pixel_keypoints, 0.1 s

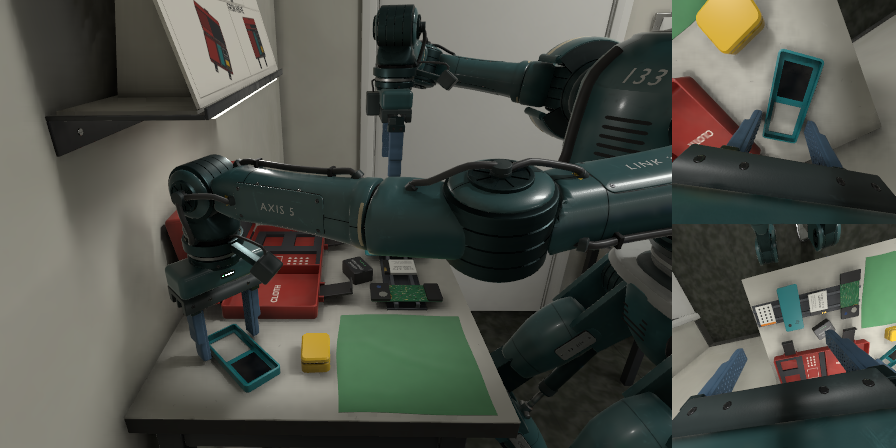R 96 -114 723, 1 91 42, -2 42 -91, 110. L -141 148 544, 1 91 42, -74 29 -61, 60. Base. Camera 378, -1 -91 -42

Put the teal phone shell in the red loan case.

R557295500 L381547500366685503417647497 B500500500
